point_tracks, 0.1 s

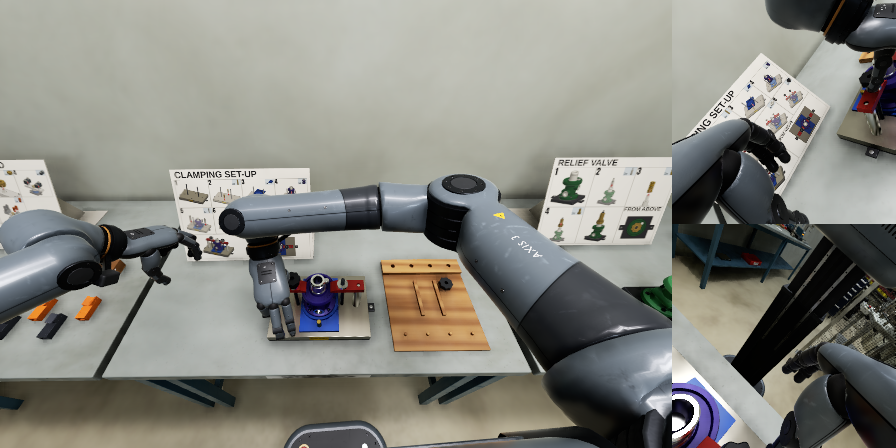R -115 183 555, 1 69 73, 20 71 -67, 96, tips 13 -11 122, 29 106 123, 6 107 124, -13 40 67. L -347 93 549, 0 68 73, -46 65 -61, 57, tips 17 -10 124, 27 -84 125, 6 -84 125, -13 -40 67. Base. Head -4 47. Camera 688, 0 -68 -73
0: (273.5, 276.5, 0.467)
1: (282.1, 282.2, 0.594)
2: (285.2, 330.8, 0.516)
3: (0.013, -0.011, 0.122)
4: (0.029, 0.106, 0.123)
5: (0.006, 0.107, 0.124)
6: (-0.013, 0.040, 0.067)
10: (149.3, 228.9, 0.462)
11: (163.4, 278.5, 0.526)
12: (192.9, 252.3, 0.573)
13: (0.017, -0.010, 0.124)
14: (0.027, -0.084, 0.125)
15: (0.006, -0.084, 0.125)
16: (-0.013, -0.040, 0.067)
base: (0.000, 0.000, 0.000)
head: (-0.064, 0.819)

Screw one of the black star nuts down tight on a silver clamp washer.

0: (276.8, 268.0, 0.480)
1: (284.4, 275.4, 0.606)
2: (287.8, 321.6, 0.529)
3: (0.013, -0.019, 0.119)
6: (-0.013, 0.040, 0.066)
10: (151.5, 227.8, 0.463)
11: (165.2, 277.4, 0.527)
12: (194.5, 251.5, 0.574)
13: (0.017, -0.009, 0.124)
head: (-0.065, 0.819)
